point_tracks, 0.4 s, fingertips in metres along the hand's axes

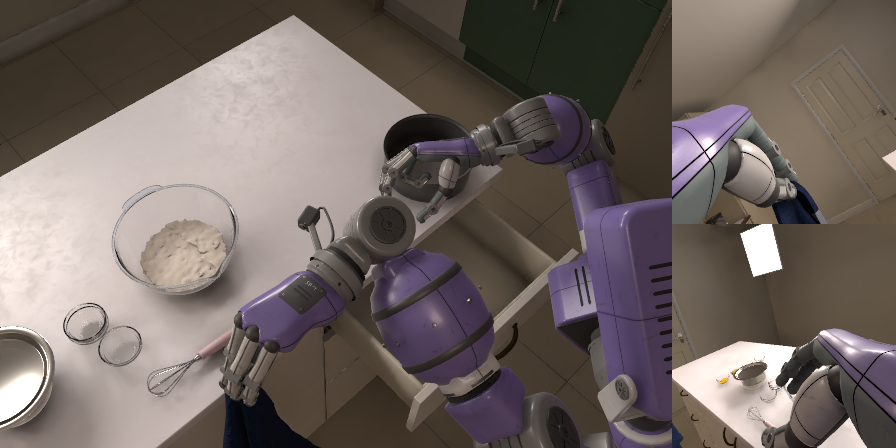R 108 -30 979, -49 86 16, -87 -50 3, 45, tips 15 17 124, 24 77 125, 6 77 125, -10 40 66. L -107 164 669, -48 83 28, 47 -2 88, 0, tips 13 -40 125, 20 -49 125, 3 -50 126, -12 -47 122. Camera 2047, 0 -57 -82
0: (445.1, 134.9, 0.959)
1: (423.3, 213.9, 0.978)
2: (386.6, 192.9, 0.980)
3 thumb: (0.015, 0.017, 0.124)
4 index: (0.024, 0.077, 0.125)
5 middle: (0.006, 0.077, 0.125)
6 ring: (-0.010, 0.040, 0.066)
10: (285.2, 286.9, 0.636)
11: (238.7, 376.3, 0.678)
12: (227.1, 380.8, 0.660)
13 thumb: (0.013, -0.040, 0.125)
14 index: (0.020, -0.049, 0.125)
15 middle: (0.003, -0.050, 0.126)
16 ring: (-0.012, -0.047, 0.122)

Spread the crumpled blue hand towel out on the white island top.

0: (445.0, 134.8, 0.960)
1: (423.4, 213.9, 0.978)
2: (386.5, 192.8, 0.980)
3 thumb: (0.015, 0.016, 0.124)
4 index: (0.024, 0.078, 0.125)
10: (278.4, 290.9, 0.637)
11: (236.5, 382.8, 0.678)
12: (225.3, 388.1, 0.660)
13 thumb: (0.018, -0.068, 0.112)
14 index: (0.019, -0.033, 0.118)
15 middle: (0.005, -0.041, 0.121)
16 ring: (-0.012, -0.048, 0.122)
